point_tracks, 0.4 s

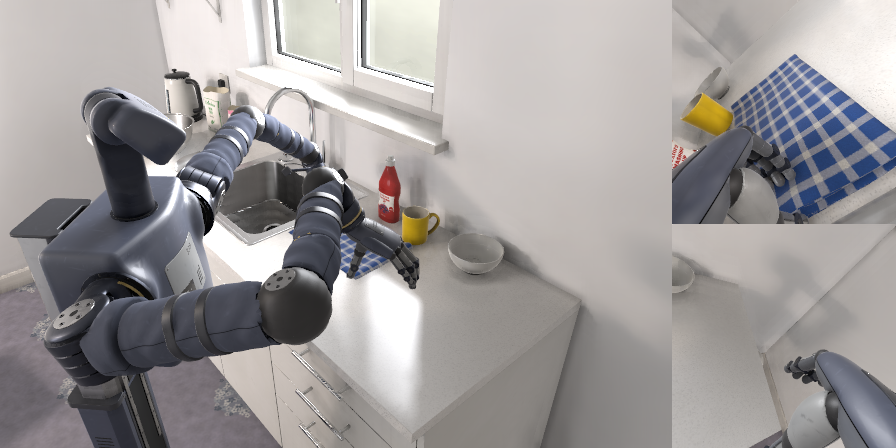R 88 98 1012, 3 85 52, 99 3 -11, 96, tips 15 -12 123, 21 106 124, 4 106 125, -13 107 122, -28 104 102. L -26 -16 1682, 4 86 51, -63 -37 69, 36, tips 15 -6 124, 21 -56 125, 4 -57 125, -13 -57 122, -28 -60 110. Camera 1789, -3 -85 -52
0: (381.4, 220.8, 0.950)
1: (350.5, 272.1, 1.018)
2: (410.2, 274.8, 1.006)
3: (0.015, -0.012, 0.123)
4: (0.021, 0.106, 0.124)
5: (0.004, 0.106, 0.125)
6: (-0.013, 0.107, 0.122)
7: (-0.028, 0.104, 0.102)
10: (325.0, 184.6, 1.621)
11: (321.8, 214.8, 1.701)
12: (332.4, 221.1, 1.663)
13: (0.015, -0.006, 0.124)
14: (0.021, -0.056, 0.125)
15: (0.004, -0.057, 0.125)
16: (-0.013, -0.057, 0.122)
17: (-0.028, -0.060, 0.110)

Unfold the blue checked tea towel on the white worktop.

0: (381.6, 220.8, 0.950)
1: (350.7, 272.1, 1.019)
2: (410.4, 274.8, 1.006)
10: (325.8, 185.5, 1.619)
11: (321.8, 215.0, 1.701)
12: (332.6, 221.8, 1.664)
14: (0.021, -0.057, 0.126)
